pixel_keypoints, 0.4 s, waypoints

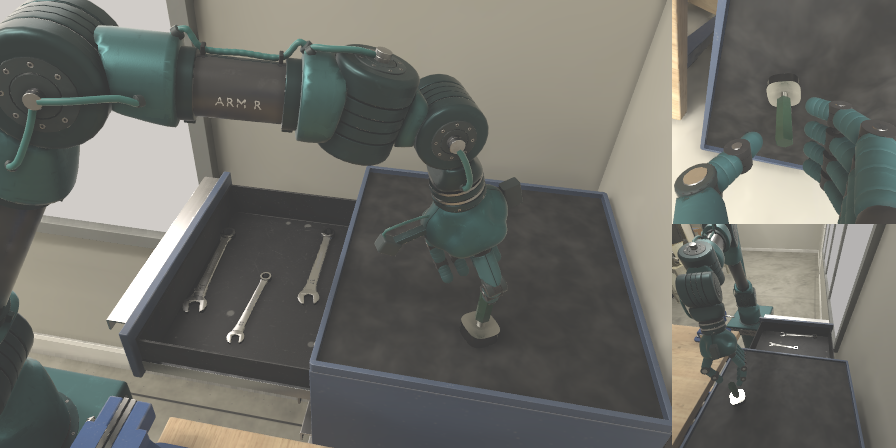R 184 67 722, 32 69 66, -25 -60 76, 38, tips 0 -30 144, 35 27 147, 12 27 147, -12 27 147, -35 27 147. Camera 746, 1 -78 -63

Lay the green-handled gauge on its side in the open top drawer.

R634508536657620537640580528t500507499i500497499m500497499r500497499l500497499
